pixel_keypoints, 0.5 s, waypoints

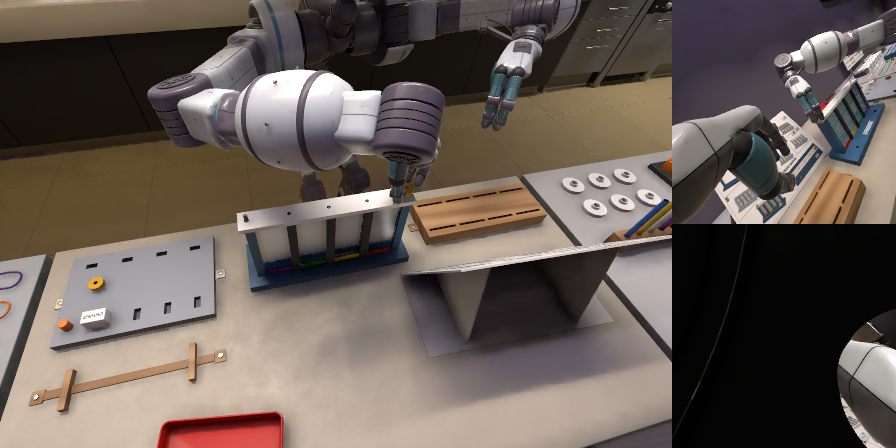R 138 -76 673, 1 61 79, 54 -67 51, 39, tips 22 28 153, 29 87 155, 6 88 154. L 341 -232 748, -18 89 43, 33 -35 88, 31, tips 21 -32 153, 30 -83 155, 6 -84 155. Camera 669, 2 -63 -78

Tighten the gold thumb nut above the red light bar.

R580368500563452505572432495t500506500i500489500m500490500 L674253498652340498653342498t500500500i500500500m500500500
